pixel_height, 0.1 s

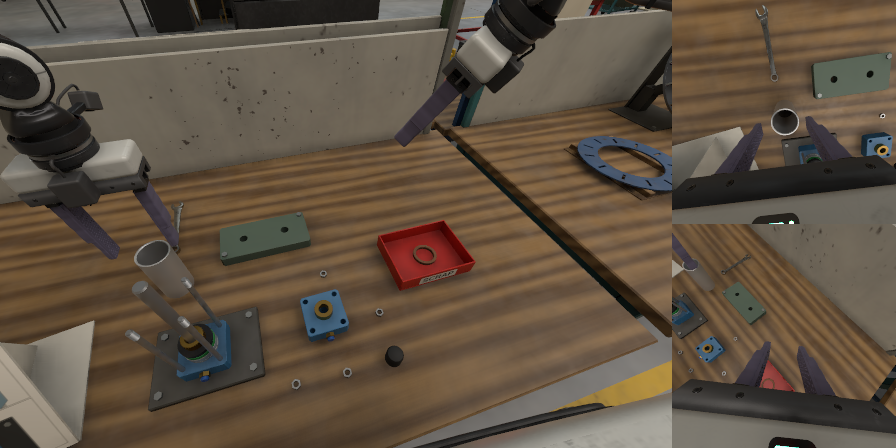R 126 235 426, -42 87 27, 55 0 83, 50. L -315 357 280, 0 100 0, 96 0 29, 80. Base. Camera 494, 0 74 67, 100 0 0

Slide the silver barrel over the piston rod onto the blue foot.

R411128259 L143243136500500500500 B500500500
